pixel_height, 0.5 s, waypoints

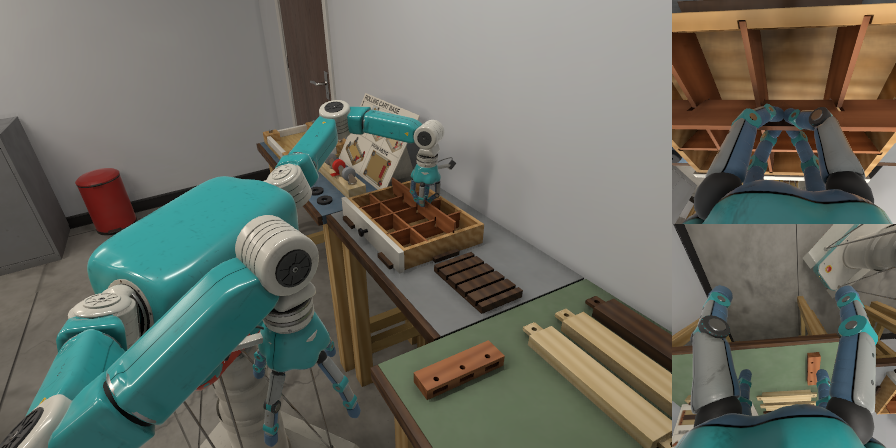R -87 461 373, 0 100 0, 47 0 88, 126, tips 0 -73 123, 72 0 123, 0 72 123, -72 0 123. L 208 621 1155, -6 100 2, 91 6 -40, 5, tips 0 9 121, 9 0 123, 0 -9 123, -9 0 122. Base. Camera 710, -5 50 86, 100 10 0

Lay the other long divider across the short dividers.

R302388249 L422203081500500500495t500473478i460498456m501540455r539498460 B500500500
